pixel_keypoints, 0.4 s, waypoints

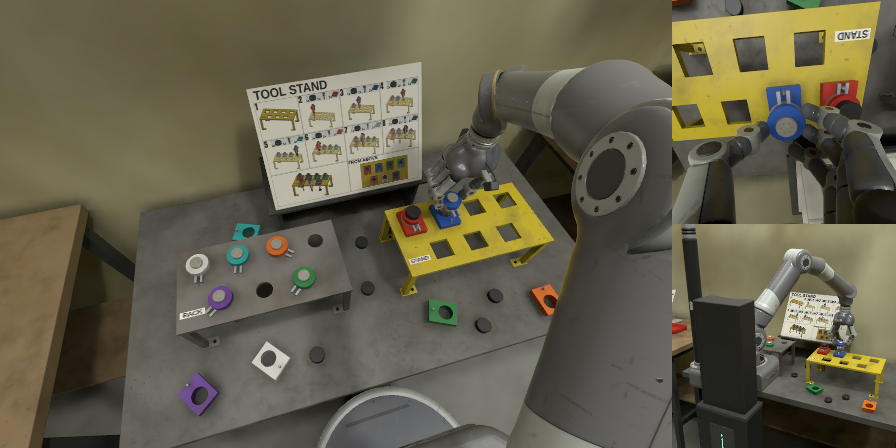R 291 -76 785, -2 54 84, -99 9 -8, 42, tips 0 -31 175, 30 30 178, 0 34 178, -30 17 175. Base. Camera 839, 0 -54 -84

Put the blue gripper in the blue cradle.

R631407511622456509604458510t500520493i500487496m500481494r500500500 B500500500
